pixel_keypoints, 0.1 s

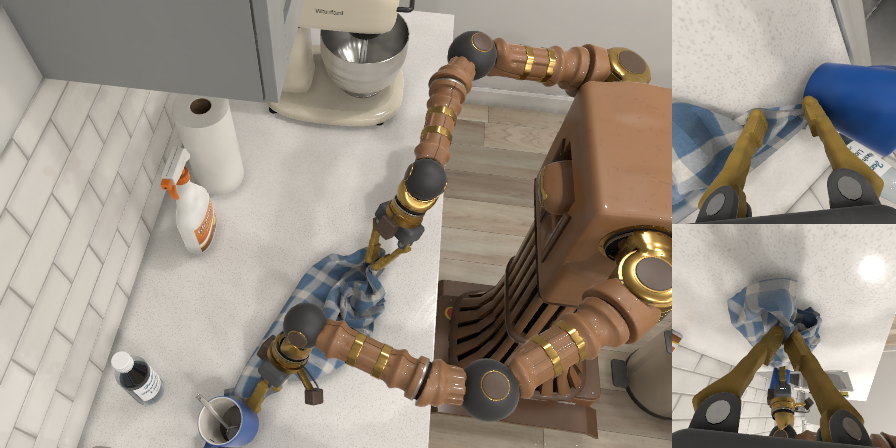R 78 70 1166, -37 71 60, 63 67 -40, 3. L -128 305 1084, -38 68 62, -52 40 -76, 46. Camera 1118, 0 -51 -86

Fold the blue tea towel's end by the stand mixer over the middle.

R564488500532546502542562500 L448707511414781507441740515
